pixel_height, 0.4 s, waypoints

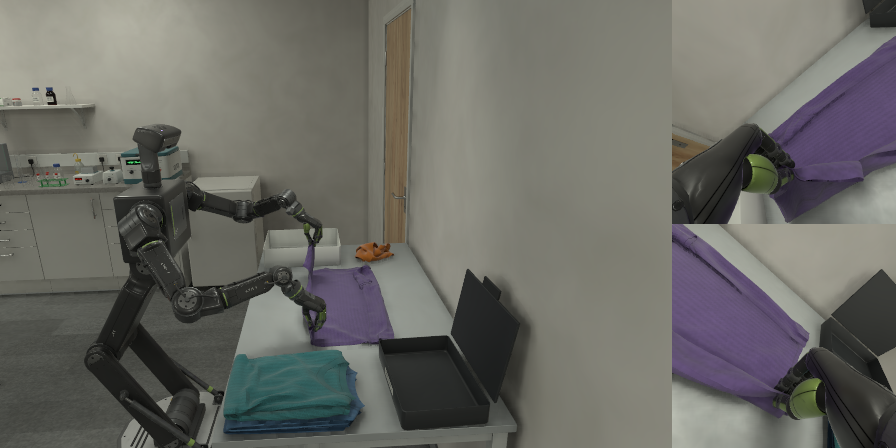R -88 791 1390, 1 100 1, 100 -1 9, 0, tips 14 35 126, 20 50 126, 2 51 127, -13 47 122, -27 49 109. L -109 658 1845, 0 100 0, -100 0 -3, 0, tips 14 -39 125, 22 -52 126, 3 -49 125, -12 -47 122, -27 -49 110. Base. Camera 852, -1 30 95, 100 2 0

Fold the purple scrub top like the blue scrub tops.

R313324060500499500501t507545476i498478490m503485492r500501500l500500500 L312242194t507459477i496525488m502510495r500499500l500499500 B502500500
